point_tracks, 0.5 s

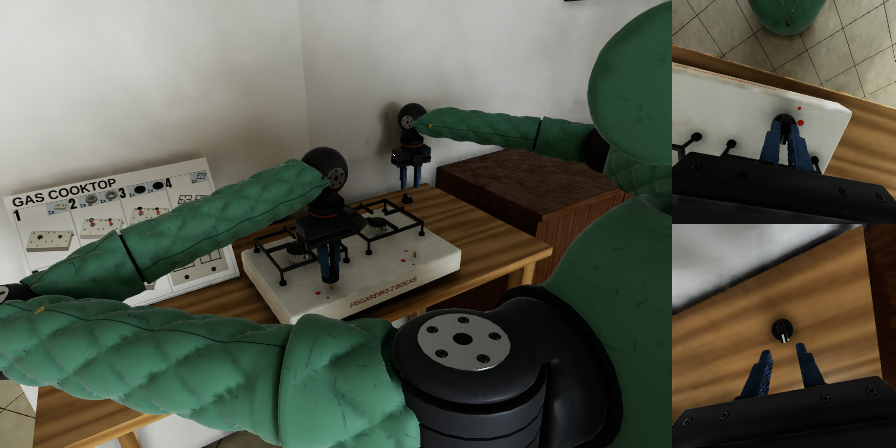R 231 -123 1354, 5 88 47, 95 -19 26, 34. L -12 90 868, 5 88 47, -86 28 -42, 11. Camera 1408, -5 -88 -47
0: (410.4, 146.9, 1.298)
1: (401.2, 185.3, 1.347)
2: (416.6, 182.4, 1.361)
10: (325.3, 214.7, 0.811)
11: (322.1, 270.5, 0.861)
12: (335.7, 265.5, 0.874)

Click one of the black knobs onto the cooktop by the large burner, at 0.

0: (410.5, 146.8, 1.297)
1: (401.3, 185.2, 1.347)
2: (416.7, 182.4, 1.361)
10: (326.0, 215.9, 0.812)
11: (325.1, 270.5, 0.865)
12: (333.8, 267.3, 0.874)
